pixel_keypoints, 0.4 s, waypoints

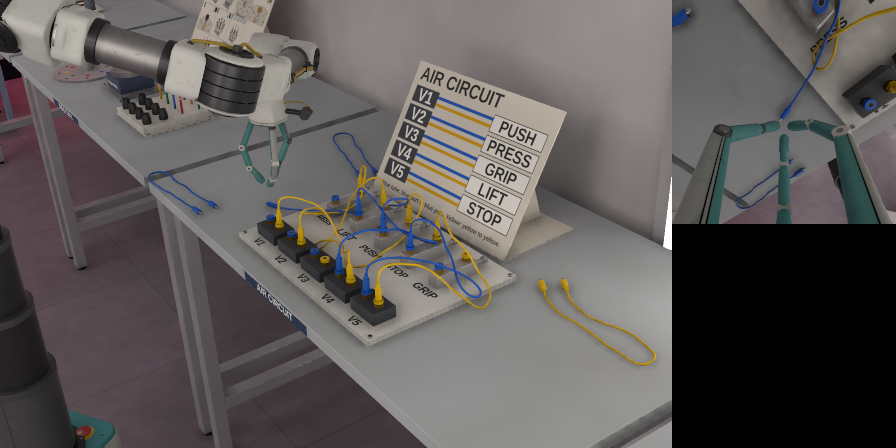R -147 -97 1950, -4 83 56, -66 40 -64, 14, tips 0 -14 199, 11 7 199, -11 7 199. Base. Camera 902, -7 -88 -48

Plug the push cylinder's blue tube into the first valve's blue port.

R435393510442459511429470510t500499500i501501500m499501500
